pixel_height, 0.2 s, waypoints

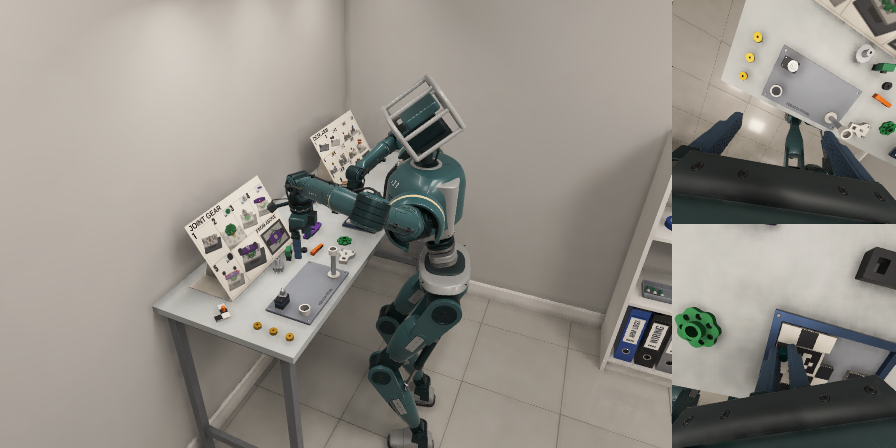R 54 1058 1761, 0 100 0, -5 0 100, 12. L -121 831 1240, 0 100 0, 20 0 98, 110. Base. Camera 1096, -1 52 85, 100 3 0

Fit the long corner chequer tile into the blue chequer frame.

R354219033500500500488 L302243265 B500500500
